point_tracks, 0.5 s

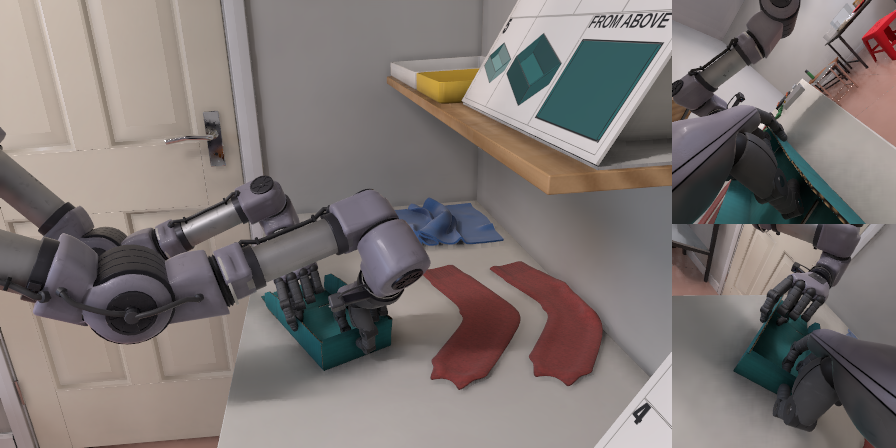R 35 190 831, 8 92 39, -39 -33 86, 2, tips 16 34 106, 22 57 107, 5 45 59, -12 43 56, -28 40 51. L -62 167 902, 31 95 -8, -5 10 99, 37, tips 16 -13 115, 24 -85 120, 5 -44 74, -11 -40 66, -27 -37 59. Base. Camera 490, -6 -93 -35
0: (352.3, 276.6, 0.785)
1: (360.1, 347.3, 0.822)
2: (354.2, 339.9, 0.841)
3: (0.016, 0.034, 0.106)
4: (0.022, 0.057, 0.107)
5: (0.005, 0.045, 0.059)
6: (-0.012, 0.043, 0.056)
7: (-0.028, 0.040, 0.051)
10: (278.0, 253.7, 0.911)
11: (299.1, 319.4, 0.930)
12: (298.6, 322.3, 0.874)
13: (0.016, -0.013, 0.115)
14: (0.024, -0.085, 0.120)
15: (0.005, -0.044, 0.074)
16: (-0.011, -0.040, 0.066)
17: (-0.027, -0.037, 0.059)
base: (0.000, 0.000, 0.000)

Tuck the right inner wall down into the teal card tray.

0: (354.7, 291.8, 0.786)
1: (359.8, 362.0, 0.823)
2: (354.4, 354.9, 0.841)
3: (0.016, 0.037, 0.107)
4: (0.022, 0.056, 0.107)
5: (0.005, 0.045, 0.064)
6: (-0.012, 0.042, 0.056)
7: (-0.027, 0.039, 0.051)
10: (276.7, 258.7, 0.917)
11: (297.0, 323.9, 0.942)
12: (296.6, 327.5, 0.871)
13: (0.021, 0.003, 0.116)
14: (0.024, -0.083, 0.119)
16: (-0.011, -0.041, 0.066)
